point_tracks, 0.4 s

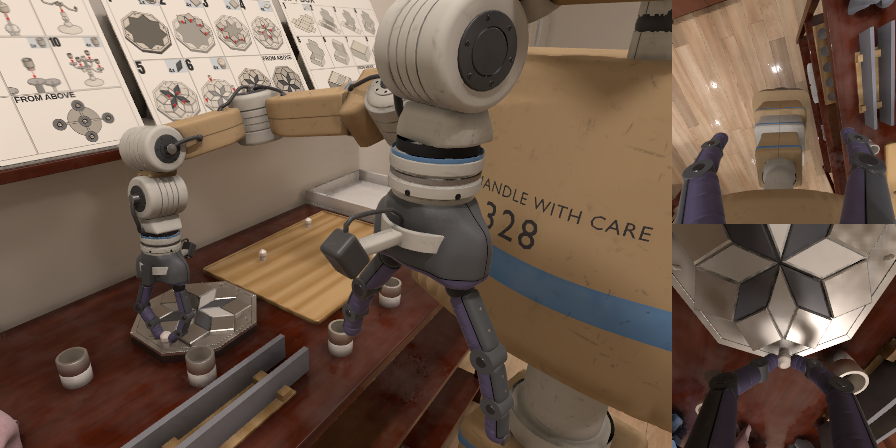R -285 182 743, -5 96 27, 95 13 -27, 11, tips 0 -14 146, 0 14 146. L 63 113 354, -1 92 40, -64 -31 70, 126, tips 0 75 146, 0 -74 147. Base. Camera 1276, 1 -92 -40
0: (161.2, 264.8, 0.711)
1: (157.2, 329.9, 0.747)
2: (172.8, 333.5, 0.739)
3: (0.000, -0.014, 0.146)
4: (0.000, 0.014, 0.146)
10: (427.9, 227.4, 0.306)
11: (352.6, 321.7, 0.405)
12: (495.8, 421.6, 0.303)
13: (0.000, 0.075, 0.146)
14: (0.000, -0.074, 0.147)
base: (0.000, 0.000, 0.000)

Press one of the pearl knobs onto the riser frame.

0: (161.5, 266.6, 0.712)
1: (160.1, 332.1, 0.747)
2: (170.3, 334.5, 0.741)
3: (0.000, 0.011, 0.132)
4: (0.000, -0.023, 0.124)
10: (427.5, 227.6, 0.306)
11: (352.5, 321.9, 0.405)
12: (495.8, 421.8, 0.303)
